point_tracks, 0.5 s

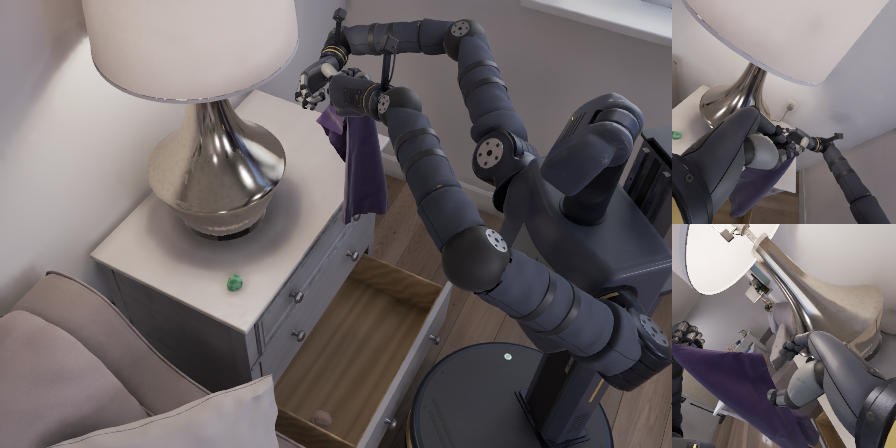R -21 -279 1576, 32 77 -55, -95 24 -22, 58, tips 15 10 125, 24 83 126, 7 83 126, -10 41 65, -22 40 59. L 35 -285 1366, 17 -40 90, 98 1 -18, 0, tips 14 -38 125, 24 -48 125, 7 -48 126, -10 -43 56, -22 -42 51. Camera 2007, 1 -66 -75
0: (309.3, 63.4, 1.643)
1: (342.2, 94.5, 1.585)
2: (309.1, 101.5, 1.568)
3: (0.015, 0.010, 0.125)
4: (0.024, 0.083, 0.126)
5: (0.007, 0.083, 0.126)
6: (-0.010, 0.041, 0.065)
7: (-0.022, 0.040, 0.059)
10: (343.6, 89.8, 1.258)
11: (358.4, 75.1, 1.364)
12: (348.2, 75.4, 1.367)
13: (0.014, -0.038, 0.125)
14: (0.024, -0.048, 0.125)
15: (0.007, -0.048, 0.126)
16: (-0.010, -0.043, 0.056)
17: (-0.022, -0.042, 0.051)

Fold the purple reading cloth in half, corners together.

0: (306.9, 73.9, 1.650)
1: (343.9, 105.8, 1.606)
2: (312.7, 115.1, 1.583)
3: (0.015, 0.010, 0.124)
4: (0.024, 0.083, 0.125)
5: (0.006, 0.083, 0.126)
10: (351.2, 85.7, 1.259)
11: (368.3, 71.9, 1.364)
12: (358.1, 71.9, 1.368)
13: (0.020, -0.074, 0.106)
14: (0.018, -0.031, 0.117)
15: (0.004, -0.030, 0.115)
16: (-0.010, -0.044, 0.056)
17: (-0.021, -0.042, 0.051)
